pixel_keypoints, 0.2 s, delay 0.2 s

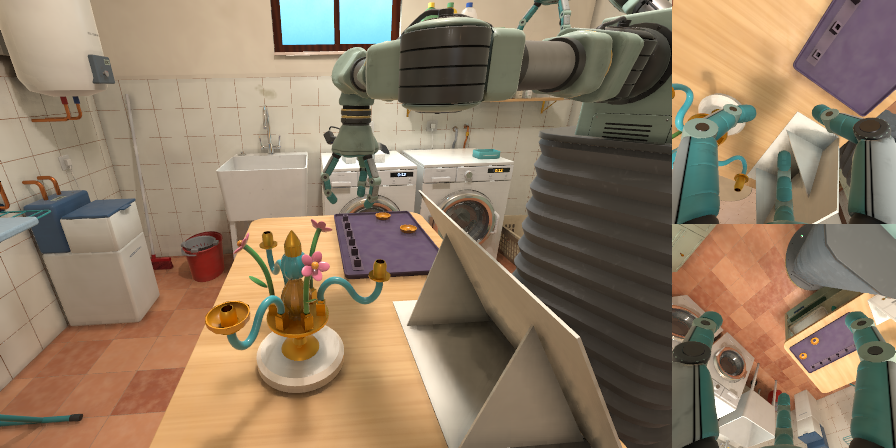R 585 -512 908, 2 93 38, -88 20 -43, 142, tips 0 -82 147, 71 41 147, -71 41 147. L 39 -59 702, 0 93 36, 39 -33 86, 72, tips 0 44 146, 38 -22 147, -38 -22 147. Base. Camera 452, -2 -93 -38

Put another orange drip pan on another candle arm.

R718149500 L540388642544454631530470641t500499500i500500500m499499500 B500500500
